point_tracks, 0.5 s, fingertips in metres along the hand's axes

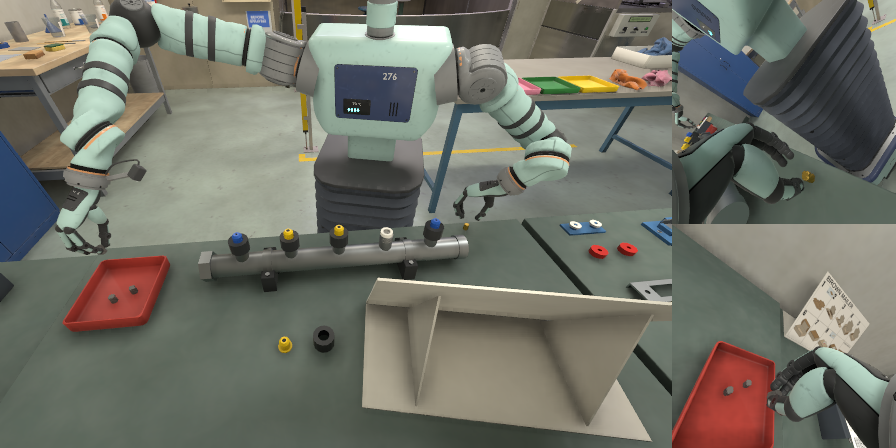R -451 42 576, 0 75 66, -41 60 -69, 5, tips 13 29 104, 20 45 104, 5 47 105. L 337 -24 761, 0 76 65, 94 23 -27, 24, tips 12 -21 104, 20 -58 105, 6 -58 105. Base. Camera 528, 0 -76 -65
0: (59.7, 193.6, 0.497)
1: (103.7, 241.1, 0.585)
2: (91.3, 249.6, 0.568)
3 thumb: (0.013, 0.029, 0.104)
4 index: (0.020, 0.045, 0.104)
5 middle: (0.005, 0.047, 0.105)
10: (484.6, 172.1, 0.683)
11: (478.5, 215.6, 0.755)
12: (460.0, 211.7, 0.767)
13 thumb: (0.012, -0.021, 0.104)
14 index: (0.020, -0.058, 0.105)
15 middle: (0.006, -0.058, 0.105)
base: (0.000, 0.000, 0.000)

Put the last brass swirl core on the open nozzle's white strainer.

0: (87.4, 234.5, 0.557)
1: (122.5, 273.5, 0.641)
2: (113.1, 279.9, 0.628)
3 thumb: (0.013, 0.037, 0.101)
4 index: (0.019, 0.042, 0.103)
5 middle: (0.005, 0.040, 0.102)
10: (484.8, 172.2, 0.683)
11: (478.7, 215.7, 0.755)
12: (460.0, 211.7, 0.767)
15 middle: (0.006, -0.058, 0.106)
